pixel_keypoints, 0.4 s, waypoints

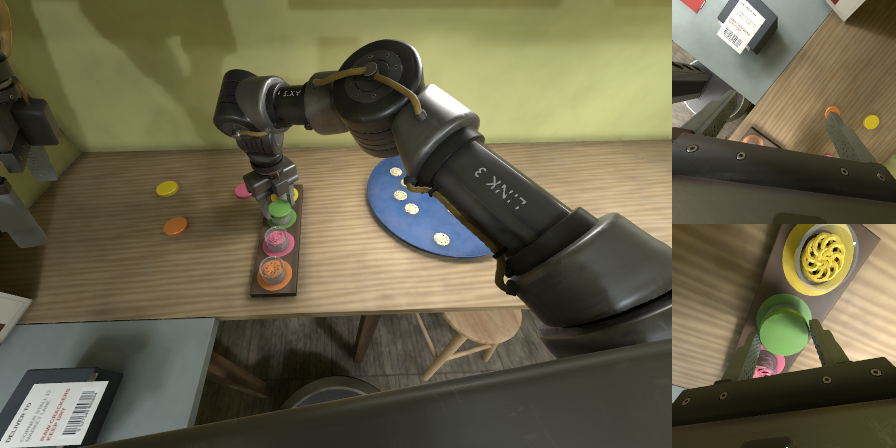R -145 -44 649, 0 62 78, 75 -52 41, 61. L -352 -28 299, -26 71 65, -50 -68 54, 109. Base. Head -9 52. Camera 544, 0 -62 -78

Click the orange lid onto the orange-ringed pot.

R433418500426488495458460506 L138304501207430469197502539 B500500500
